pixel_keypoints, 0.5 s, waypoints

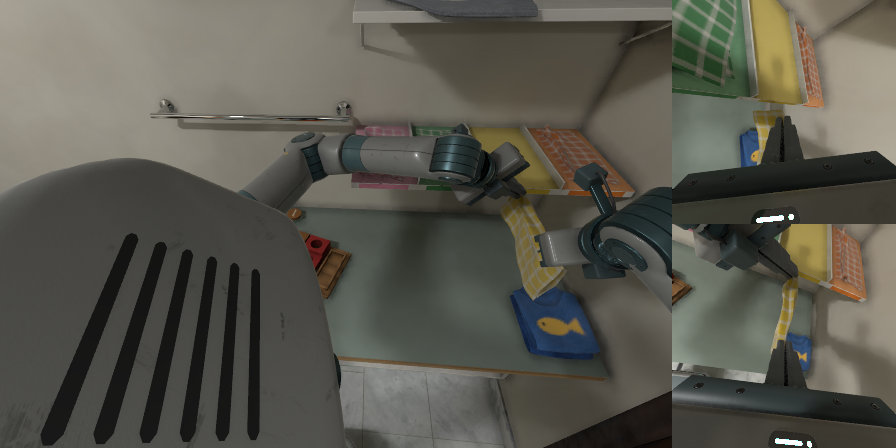R 390 52 550, 28 17 95, 96 -14 -25, 2. L 402 -73 685, 77 15 62, 59 -54 -61, 3. Base. Camera 834, -3 -71 -71

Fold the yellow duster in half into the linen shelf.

R793469411749493424761490423 L680383440714396435703408437 B500500500
